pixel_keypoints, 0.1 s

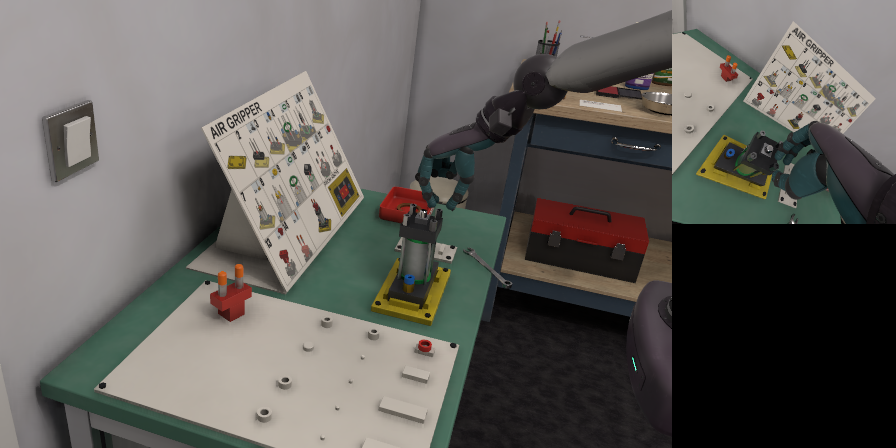R 171 -39 1027, -6 89 45, -89 -25 38, 14, tips 15 32 124, 23 61 126, 6 62 125, -10 40 66, -21 39 59. Base. Camera 588, 6 -89 -46

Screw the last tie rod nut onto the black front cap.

R615354499613462505594459495t500501500i500499500m500500500r500500500l500500500 B500500500
